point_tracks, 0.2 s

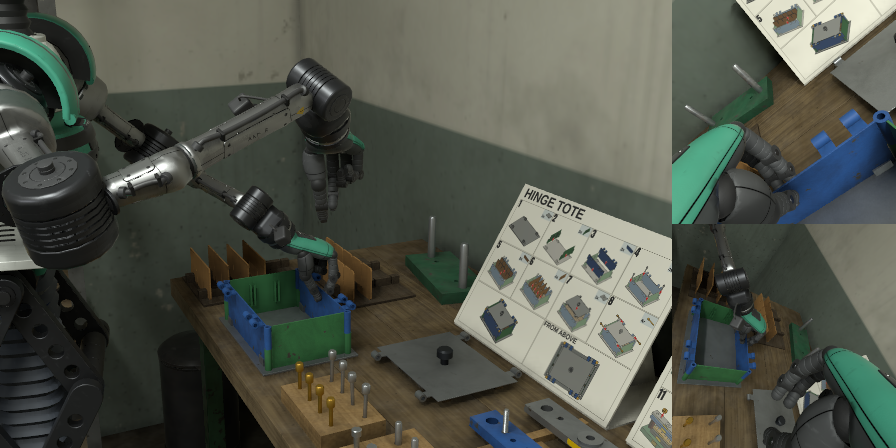R -16 -25 1144, 4 91 40, 11 -41 91, 26, tips 15 26 124, 24 67 125, 6 67 126, -10 41 66, -21 39 59. L -27 132 1533, 11 93 36, -91 24 -33, 0, tips 15 -40 124, 23 -53 125, 6 -52 125, -10 -43 56, -22 -42 51. Base. Camera 664, 0 -95 -31
0: (319.6, 123.1, 1.095)
1: (321.8, 211.7, 1.123)
2: (325.7, 199.0, 1.164)
3: (0.015, 0.026, 0.124)
4: (0.024, 0.067, 0.125)
5: (0.006, 0.067, 0.126)
6: (-0.010, 0.041, 0.066)
7: (-0.021, 0.039, 0.059)
10: (313.0, 234.1, 1.490)
11: (315.7, 294.3, 1.529)
12: (325.5, 291.5, 1.536)
13: (0.015, -0.040, 0.124)
14: (0.023, -0.053, 0.125)
15: (0.006, -0.052, 0.125)
16: (-0.010, -0.043, 0.056)
17: (-0.022, -0.042, 0.051)
base: (0.000, 0.000, 0.000)

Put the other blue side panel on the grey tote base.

0: (328.0, 154.5, 1.104)
1: (327.5, 242.1, 1.130)
2: (336.1, 228.8, 1.172)
4: (0.024, 0.068, 0.125)
5: (0.006, 0.068, 0.126)
6: (-0.010, 0.041, 0.065)
10: (312.4, 232.7, 1.489)
11: (315.2, 293.0, 1.528)
12: (324.9, 290.2, 1.535)
13: (0.015, -0.039, 0.124)
14: (0.023, -0.054, 0.125)
15: (0.006, -0.054, 0.125)
17: (-0.021, -0.041, 0.052)
